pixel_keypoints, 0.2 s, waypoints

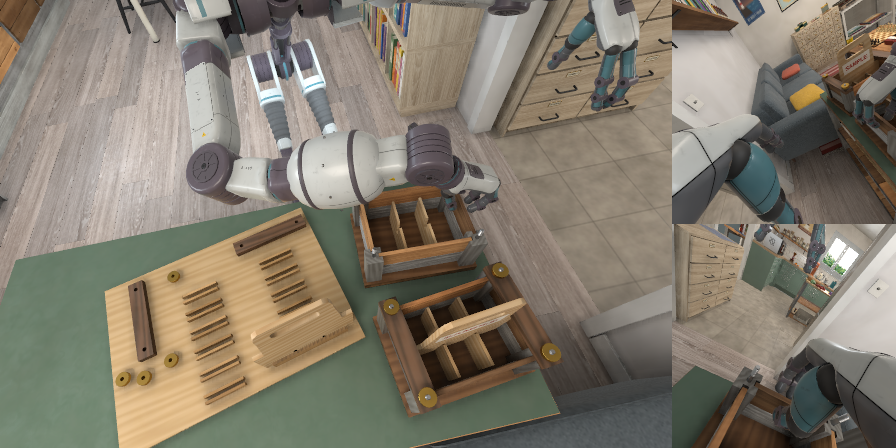R 296 -48 757, 11 47 88, 99 -13 -5, 20, tips 21 37 153, 34 78 155, 9 78 154. L 512 -303 684, 8 50 86, -34 -80 49, 119, tips 21 14 152, 30 -130 154, 6 -130 154. Camera 1523, -7 -50 -86

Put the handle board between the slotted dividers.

R645400438619454448640449447t500500500i500500500m500501500 L776198500
